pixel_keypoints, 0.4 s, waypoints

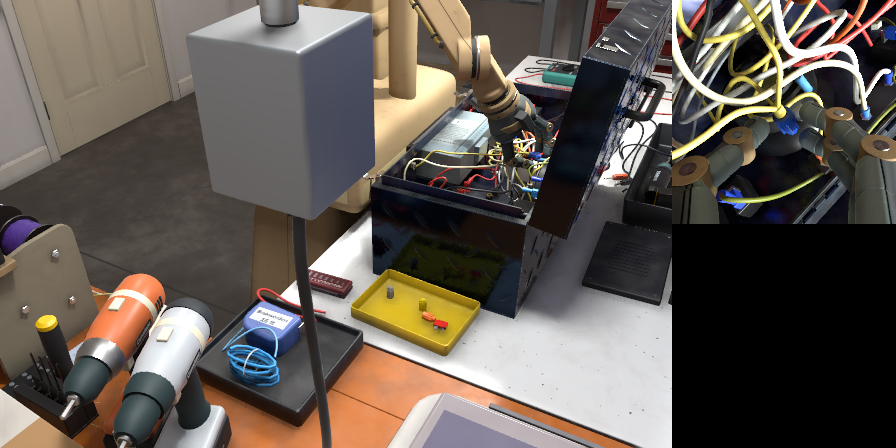R 326 -112 1068, 58 55 60, 66 -75 4, 18, tips 0 -16 123, 10 16 123, -10 16 123. Camera 647, -5 -84 -54

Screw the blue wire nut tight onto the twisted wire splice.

R656368492689416506704382493i500501500m500499499
